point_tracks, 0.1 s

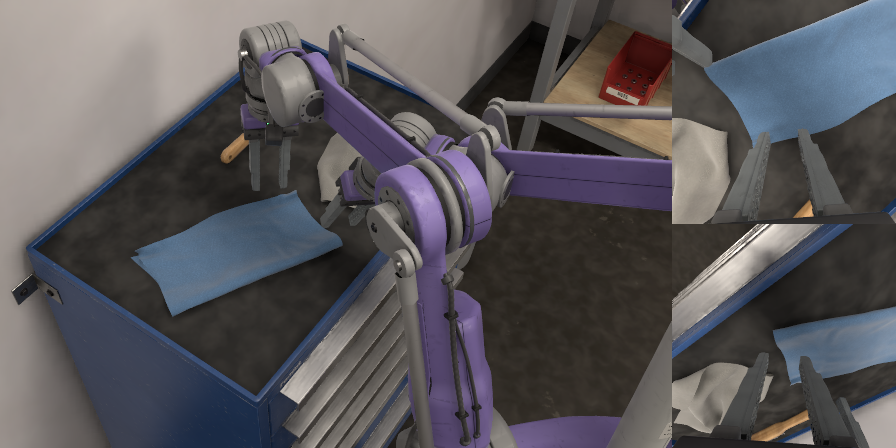R 7 -8 1237, -33 37 87, -92 7 -38, 35. L -105 -68 1277, -6 72 69, -97 11 -20, 31. Camera 1974, 2 -64 -77
0: (368.4, 185.6, 1.132)
1: (356.3, 216.7, 1.247)
2: (323.0, 219.1, 1.226)
10: (268.9, 117.8, 1.195)
11: (252.2, 181.2, 1.272)
12: (284.5, 178.1, 1.282)

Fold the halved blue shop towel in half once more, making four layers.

0: (375.5, 199.0, 1.126)
1: (359.6, 221.9, 1.243)
2: (329.5, 229.2, 1.222)
10: (286.7, 115.7, 1.204)
11: (268.0, 178.9, 1.281)
12: (298.9, 173.2, 1.297)
